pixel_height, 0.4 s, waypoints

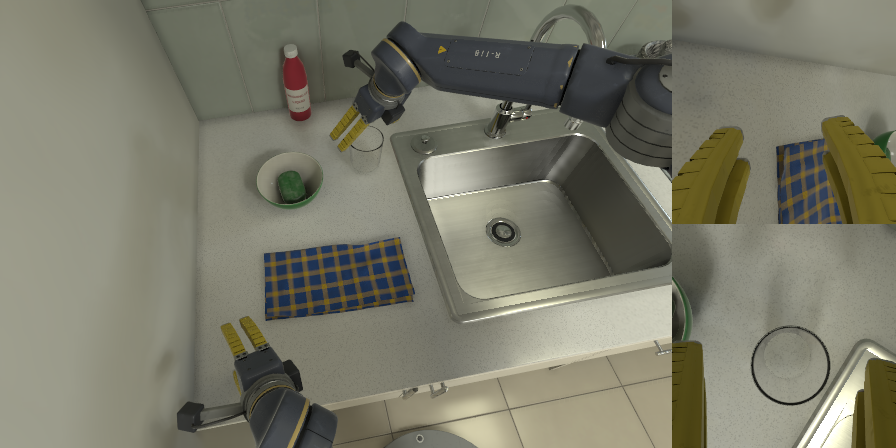R 38 594 591, -23 93 29, 81 2 58, 110. L -177 613 130, -48 68 55, -14 -68 72, 61. Camera 719, -3 86 51, 100 4 0

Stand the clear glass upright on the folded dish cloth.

R363126124504500501500 L241348106500500500499
